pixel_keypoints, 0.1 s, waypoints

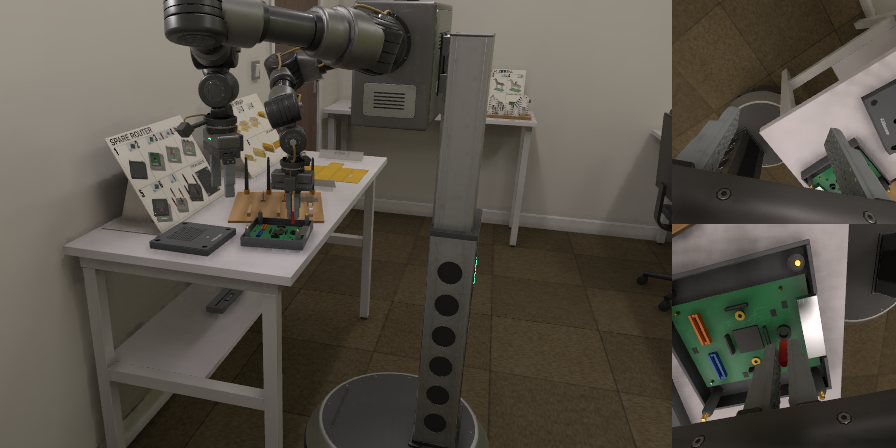R -118 -28 1604, -2 94 34, 99 6 -12, 9. L -247 -83 1267, -3 94 34, -48 -31 82, 80. Base. Camera 596, 2 -94 -34

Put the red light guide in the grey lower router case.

R456423501454486501461487502 L385361500 B500500500
